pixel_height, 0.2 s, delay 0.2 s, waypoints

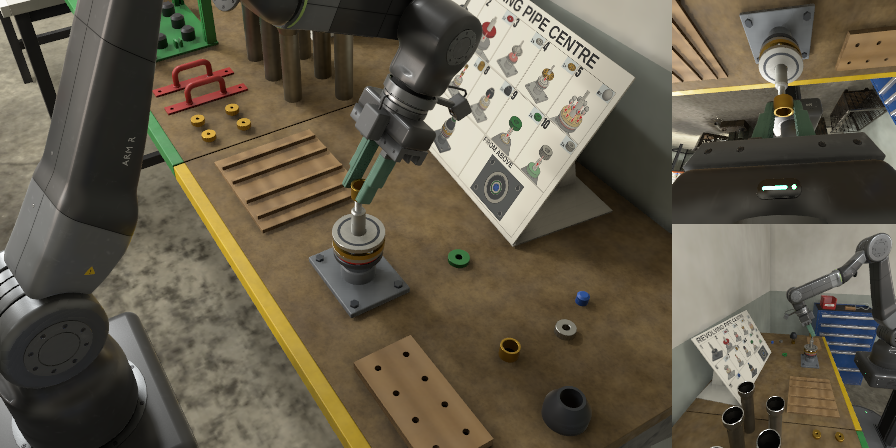R 19 630 726, -44 86 -24, 48 1 -88, 26. Base. Camera 809, -1 69 72, 100 2 0

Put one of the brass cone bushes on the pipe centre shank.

R356193167500500500489 B500500500
